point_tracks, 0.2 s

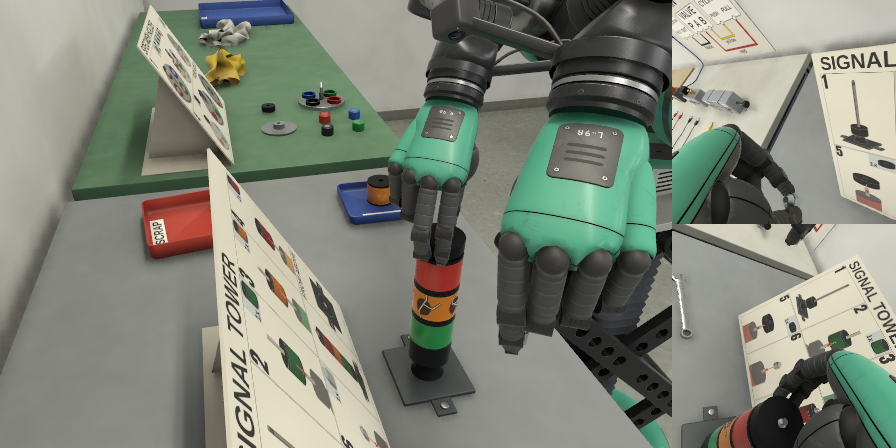R 111 13 578, 1 85 53, -41 49 -77, 43, tips 15 18 124, 24 76 126, 6 76 125, -10 40 63, -21 39 57. L 119 66 359, 0 85 52, 43 -47 77, 2, tips 14 -35 124, 16 -58 125, 6 -45 63, -10 -43 56, -22 -42 51. Base. Camera 518, -1 -85 -53
0: (452.0, 128.6, 0.515)
1: (448.2, 221.3, 0.602)
2: (432.3, 251.5, 0.554)
3: (0.015, 0.018, 0.124)
4: (0.024, 0.076, 0.126)
5: (0.006, 0.076, 0.125)
6: (-0.010, 0.040, 0.063)
7: (-0.021, 0.039, 0.057)
10: (556.5, 156.0, 0.296)
11: (520.7, 314.5, 0.367)
12: (514.9, 334.8, 0.350)
13: (0.014, -0.035, 0.124)
14: (0.016, -0.058, 0.125)
15: (0.006, -0.045, 0.063)
16: (-0.010, -0.043, 0.056)
17: (-0.022, -0.042, 0.051)
base: (0.000, 0.000, 0.000)

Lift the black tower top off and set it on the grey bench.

0: (452.8, 104.0, 0.506)
1: (447.0, 204.9, 0.588)
2: (434.8, 226.9, 0.551)
3: (0.016, 0.031, 0.122)
4: (0.023, 0.068, 0.124)
5: (0.006, 0.068, 0.123)
6: (-0.010, 0.040, 0.060)
7: (-0.020, 0.040, 0.055)
10: (556.8, 155.9, 0.296)
11: (520.7, 315.1, 0.366)
12: (515.3, 334.0, 0.351)
13: (0.016, -0.046, 0.120)
14: (0.017, -0.048, 0.122)
16: (-0.011, -0.042, 0.056)
17: (-0.021, -0.041, 0.051)
